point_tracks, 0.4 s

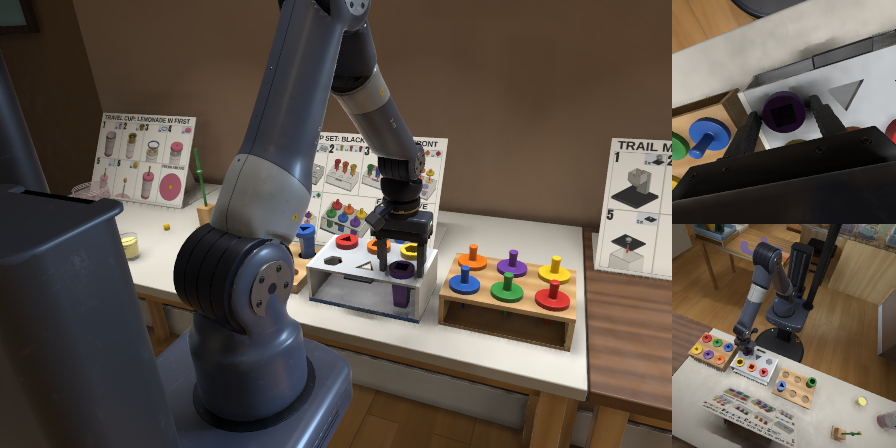R 130 87 946, 6 90 43, -91 -13 40, 65. Base. Camera 596, -6 -90 -43
0: (400.5, 211.8, 0.894)
1: (421.6, 270.2, 0.929)
2: (380.3, 263.1, 0.963)
base: (0.000, 0.000, 0.000)

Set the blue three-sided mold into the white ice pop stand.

0: (395.1, 196.8, 0.893)
1: (416.1, 256.4, 0.927)
2: (375.3, 249.0, 0.963)
